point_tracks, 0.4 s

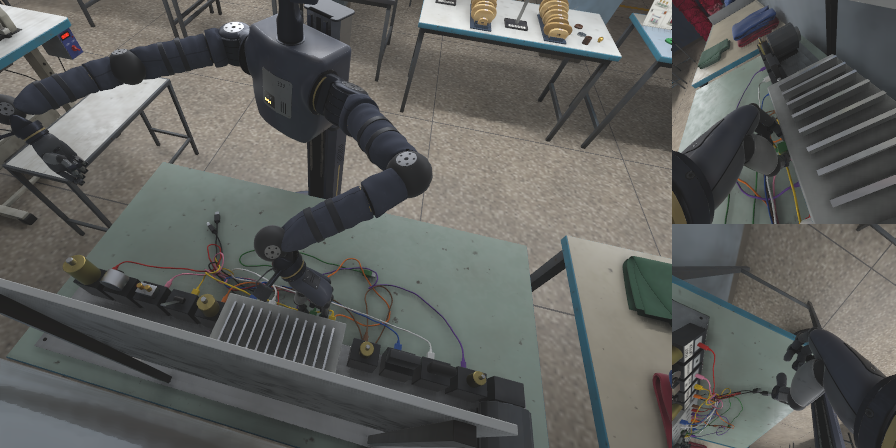R -717 -127 905, 83 56 8, -36 40 84, 10, tips 18 29 107, 18 65 108, 6 43 74, -10 41 66, -22 40 59. L -58 219 754, -14 75 65, -97 -24 6, 7, tips 7 -31 123, 16 -62 126, 7 -45 63, -10 -43 56, -22 -41 51. Base. Camera 862, 5 -57 -82
0: (43.6, 153.8, 0.895)
1: (80.0, 175.4, 0.892)
2: (83.4, 181.1, 0.917)
3: (0.018, 0.029, 0.107)
4: (0.018, 0.065, 0.108)
5: (0.006, 0.043, 0.074)
6: (-0.010, 0.041, 0.066)
7: (-0.022, 0.040, 0.059)
10: (315.7, 284.0, 0.676)
11: (305.1, 314.2, 0.754)
12: (316.2, 317.1, 0.753)
13: (0.007, -0.031, 0.123)
14: (0.016, -0.062, 0.126)
15: (0.007, -0.045, 0.063)
16: (-0.010, -0.043, 0.056)
17: (-0.022, -0.041, 0.051)
base: (0.000, 0.000, 0.000)

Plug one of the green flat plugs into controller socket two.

0: (43.8, 153.6, 0.895)
1: (80.1, 175.2, 0.892)
2: (83.5, 180.8, 0.917)
3: (0.017, 0.028, 0.106)
4: (0.018, 0.066, 0.108)
5: (0.006, 0.044, 0.074)
10: (317.6, 278.1, 0.686)
11: (305.9, 308.3, 0.765)
12: (318.7, 311.7, 0.763)
13: (0.014, -0.028, 0.124)
14: (0.015, -0.065, 0.125)
15: (0.006, -0.043, 0.072)
16: (-0.010, -0.041, 0.064)
17: (-0.021, -0.040, 0.057)
